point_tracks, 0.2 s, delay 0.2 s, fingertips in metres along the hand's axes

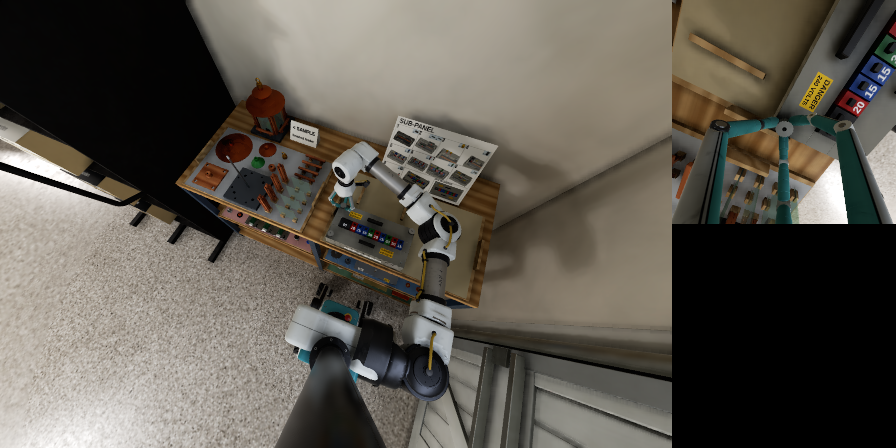R 34 -84 1006, 0 37 93, -42 84 -34, 20, tips 0 -15 198, 14 7 198, -15 8 199. Base. Camera 990, 0 -37 -93
0: (343.8, 191.0, 0.894)
1: (344.5, 200.8, 1.012)
2: (340.9, 208.0, 0.999)
3 thumb: (0.000, -0.015, 0.198)
4 index: (0.014, 0.007, 0.198)
5 middle: (-0.015, 0.008, 0.199)
base: (0.000, 0.000, 0.000)

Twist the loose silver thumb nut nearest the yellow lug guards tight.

0: (343.4, 190.9, 0.893)
1: (344.4, 200.5, 1.012)
2: (340.1, 208.2, 0.997)
3 thumb: (0.000, 0.009, 0.189)
4 index: (-0.020, -0.010, 0.182)
5 middle: (0.020, -0.010, 0.182)
